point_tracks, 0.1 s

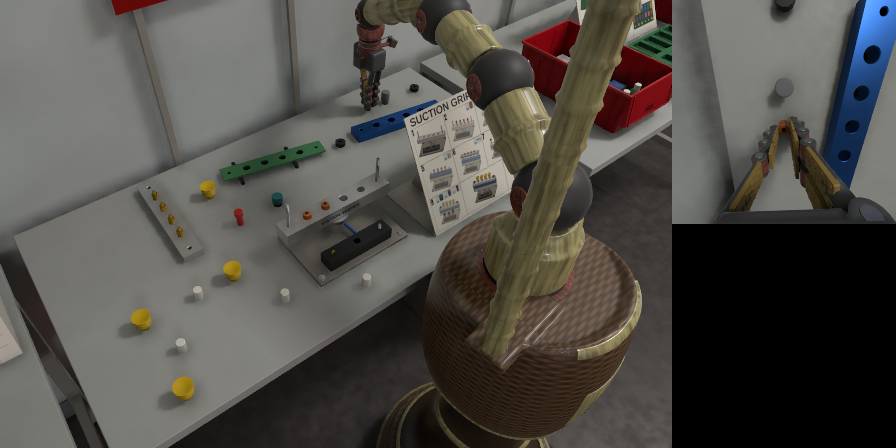R 97 -378 1712, 1 69 73, 59 58 -56, 17. Base. Camera 1018, -1 -69 -72
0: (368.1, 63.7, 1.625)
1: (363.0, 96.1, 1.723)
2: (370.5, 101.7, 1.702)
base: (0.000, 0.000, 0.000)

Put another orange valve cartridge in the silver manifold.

0: (368.0, 63.1, 1.624)
1: (363.5, 96.0, 1.720)
2: (369.8, 100.6, 1.703)
